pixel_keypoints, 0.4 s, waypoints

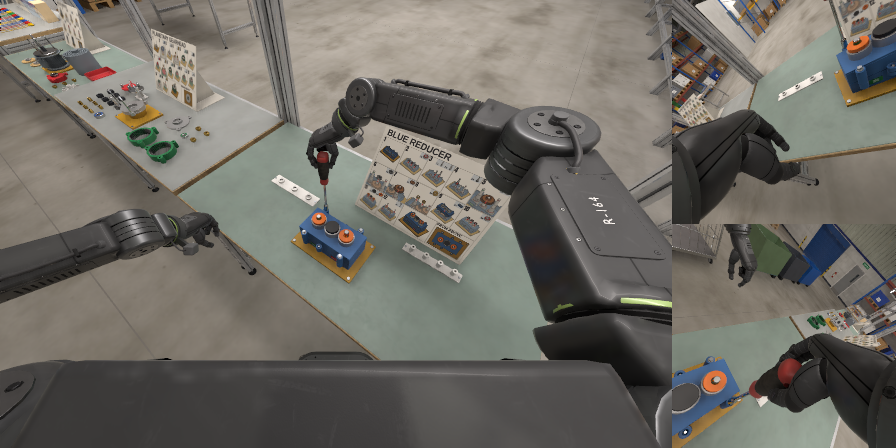R -33 -160 596, 0 56 83, -98 -18 12, 23, tips 13 21 104, 20 57 105, 5 56 105, -8 33 50, -18 33 45. L -322 39 587, 0 56 83, -17 82 -55, 10, tips 13 -24 105, 13 -56 106, 5 -37 62, -9 -34 55, -18 -33 50. Base. Head 0 56. Camera 1551, 0 -56 -83

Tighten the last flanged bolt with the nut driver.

R484347500491412499482407501t502521493i498490497m500489496r500501499l500501498 L352479500374526504379515496t500500500i500500500m500501499r500500500l500500500 B500500500 E499500
